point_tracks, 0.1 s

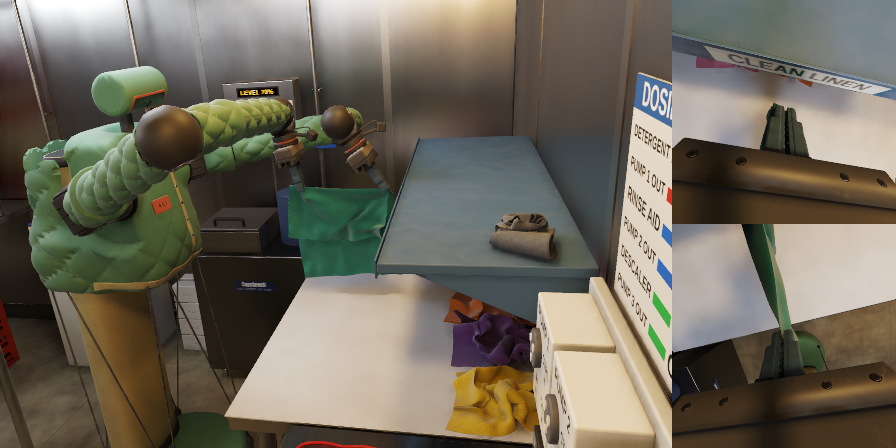R -97 -102 1514, 28 92 28, -24 35 -91, 2. L 128 -100 1456, 60 79 15, -23 35 -91, 2. Base. Camera 1646, -8 -94 -34
0: (286.7, 144.4, 1.480)
1: (301.0, 184.9, 1.524)
2: (298.7, 187.2, 1.504)
10: (356.6, 149.0, 1.438)
11: (382.7, 186.6, 1.446)
12: (383.9, 184.3, 1.466)
base: (0.000, 0.000, 0.000)

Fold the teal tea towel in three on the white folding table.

0: (286.8, 144.4, 1.480)
1: (300.9, 185.0, 1.523)
2: (298.8, 187.1, 1.505)
10: (356.6, 149.1, 1.438)
11: (382.9, 186.6, 1.447)
12: (384.0, 184.4, 1.465)
